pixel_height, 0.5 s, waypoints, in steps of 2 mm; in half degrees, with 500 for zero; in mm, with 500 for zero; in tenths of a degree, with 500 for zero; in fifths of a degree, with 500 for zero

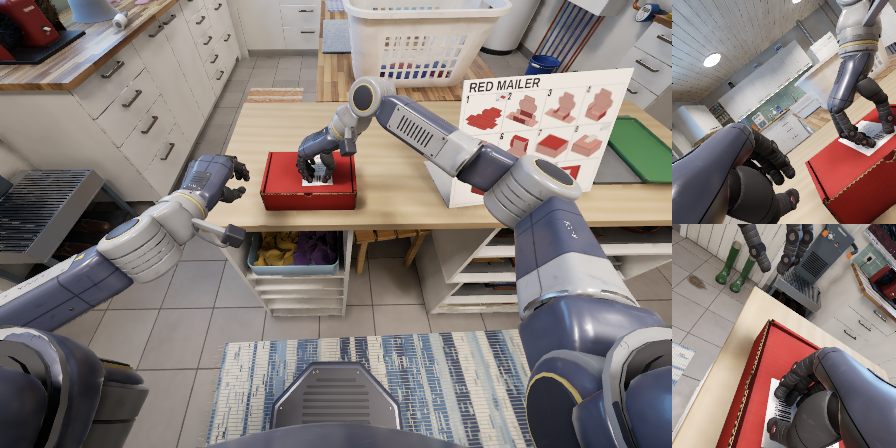R -47 442 459, 0 100 1, -98 0 19, 20, tips 15 29 124, 21 64 125, 4 64 125, -12 65 122, -28 67 109. L -197 375 374, 11 79 61, -13 62 -78, 10, tips 15 -34 124, 21 -59 125, 4 -60 125, -13 -60 122, -28 -62 109. Base. Head 0 54. Camera 1427, 0 81 58, 100 0 0

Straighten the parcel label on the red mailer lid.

R315165513499500499501t501500500i500501501m500502501r499499500l500500500 L241182526500500500561t500534500i500466500m500469501r500470501l500471499 B500500500
